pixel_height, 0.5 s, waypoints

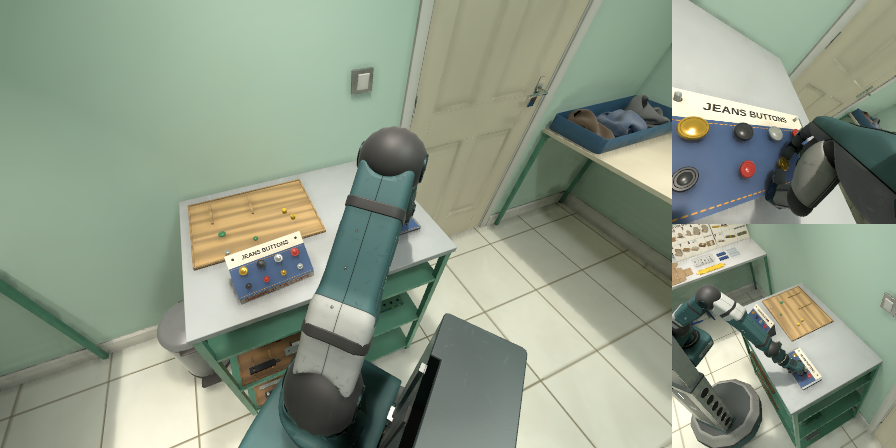R 198 732 683, 0 100 0, 38 0 92, 9, tips 18 29 106, 18 62 108, 6 44 63. Base. Head -60 46. Camera 748, 0 72 70, 100 0 0

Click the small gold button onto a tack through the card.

R394227024500500500502t500500500i499502500m500499501 B500500500 E501500
